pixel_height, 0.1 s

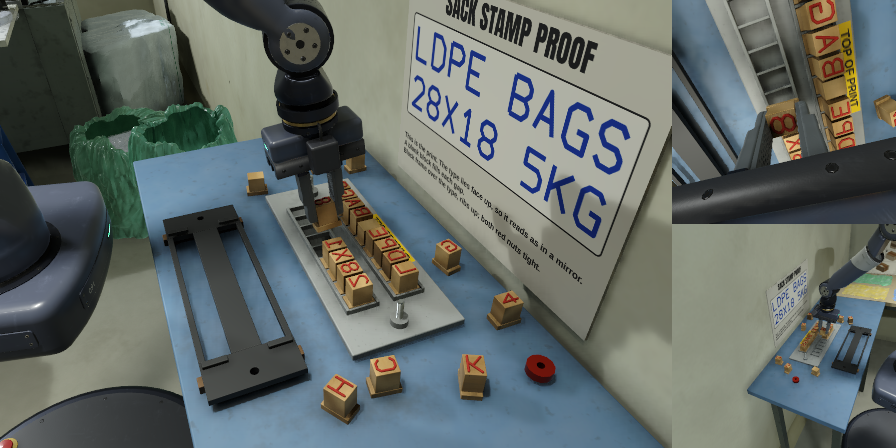R -18 374 554, 10 99 3, 93 -11 36, 25. Camera 460, 0 59 81, 100 1 0

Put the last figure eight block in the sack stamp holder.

R322207085499497500489
